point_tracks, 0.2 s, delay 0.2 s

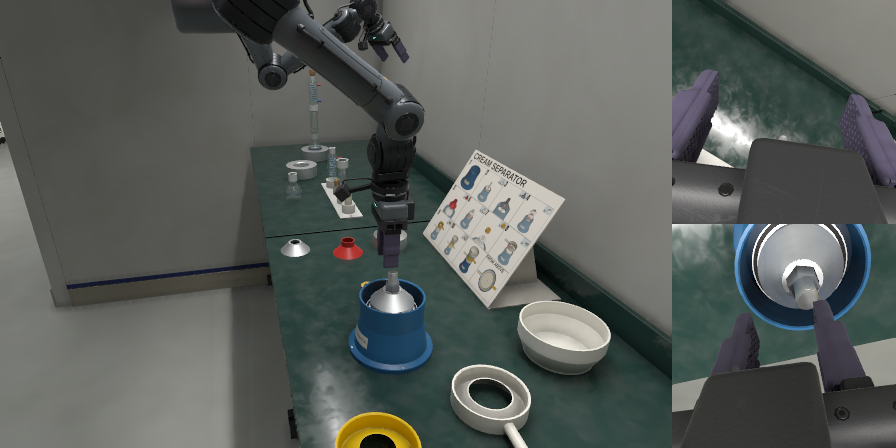R 102 61 926, 2 91 40, 13 40 -91, 43. L 200 -573 1612, 55 53 64, 58 31 -75, 94. Base. Camera 642, -2 -91 -41
0: (388.2, 196.8, 0.878)
1: (383.1, 246.8, 0.955)
2: (390.4, 261.5, 0.898)
10: (375.8, 28.2, 1.535)
11: (404.8, 56.7, 1.569)
12: (382.3, 55.3, 1.655)
base: (0.000, 0.000, 0.000)

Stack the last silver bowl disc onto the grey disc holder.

0: (366.2, 185.6, 0.945)
1: (362.0, 233.1, 1.023)
2: (369.4, 245.9, 0.966)
10: (375.7, 28.2, 1.535)
11: (404.7, 56.7, 1.570)
12: (382.2, 55.3, 1.655)
